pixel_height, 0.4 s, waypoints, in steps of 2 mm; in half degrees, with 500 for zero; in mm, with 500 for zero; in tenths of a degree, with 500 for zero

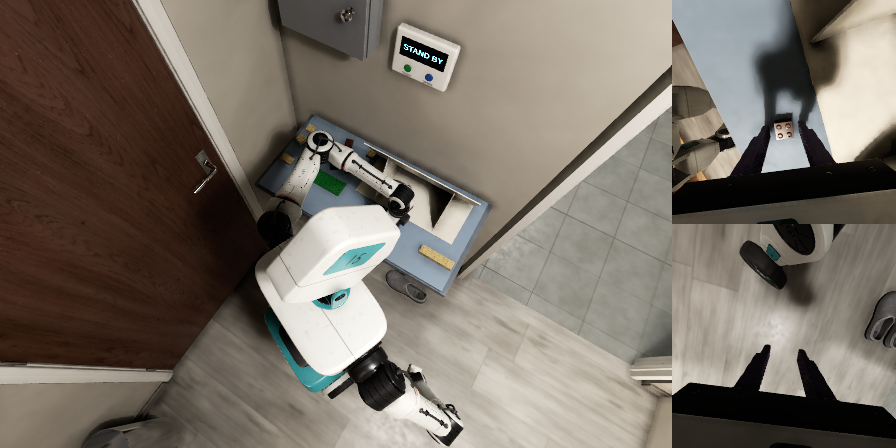R 258 1688 -13, 0 100 0, 43 0 91, 50. L 180 1235 511, 0 100 0, 70 0 72, 53. Base. Camera 2128, -2 92 40, 100 2 0

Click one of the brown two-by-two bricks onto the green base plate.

R404381220501498500500 L391228447500500501496 B500500500
